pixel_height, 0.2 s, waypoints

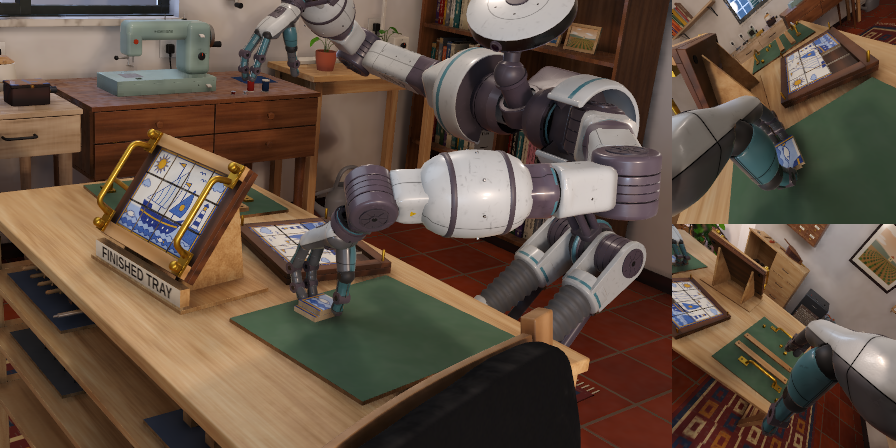R -126 399 2284, 0 100 0, -73 0 -68, 119, tips 21 -14 152, 30 130 154, 6 130 155. L 26 657 1511, -1 100 0, 67 1 -75, 55, tips 21 -20 153, 30 -95 155, 6 -95 154. Base. Camera 693, 2 32 95, 100 -8 0

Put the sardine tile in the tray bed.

Rt500500500i500500500m500500500 L322295037500500500485t500494500i500503499m500502500 B500500500
